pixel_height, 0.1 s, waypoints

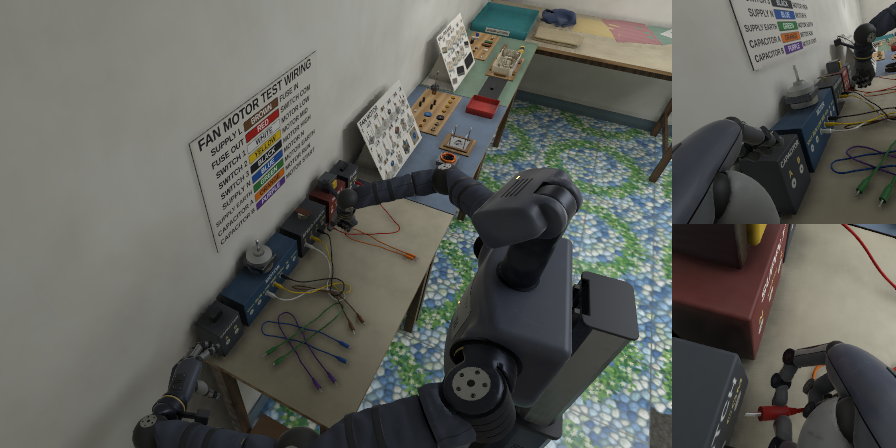R 0 1128 1112, -49 86 -9, 55 39 74, 0, tips 16 34 107, 26 53 108, 6 45 63, -10 43 56, -22 42 51. L -283 1014 509, 36 80 48, 13 47 -87, 96, tips 15 12 123, 21 -106 124, 4 -106 125, -13 -107 122, -28 -104 102. Camera 1166, 1 70 71, 100 -1 0

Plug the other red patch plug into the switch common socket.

R334232037516489502500t504506497i494496497m500500500r501499501l500500500 L214370153500499500500
